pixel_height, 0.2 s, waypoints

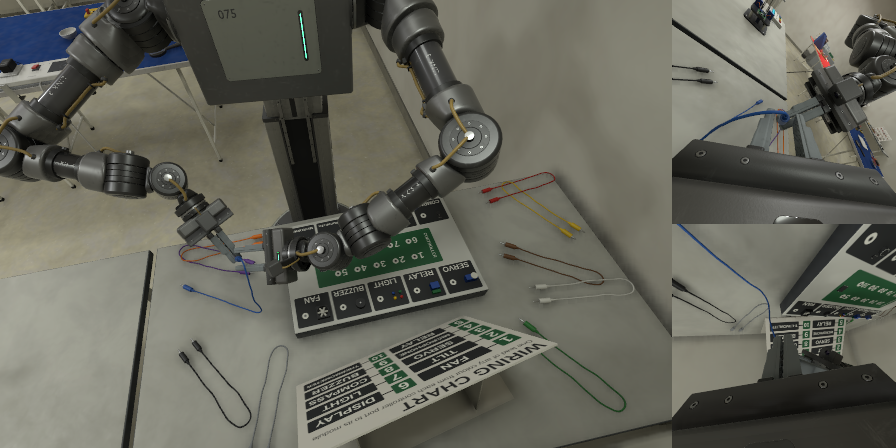R -270 662 382, 56 64 -53, 69 0 72, 2. L -244 642 363, -94 31 13, -6 -53 85, 27. Base. Camera 831, -5 82 57, 100 6 0

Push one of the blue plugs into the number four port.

R233255169501500501498 L240258189500500500500 B500500500
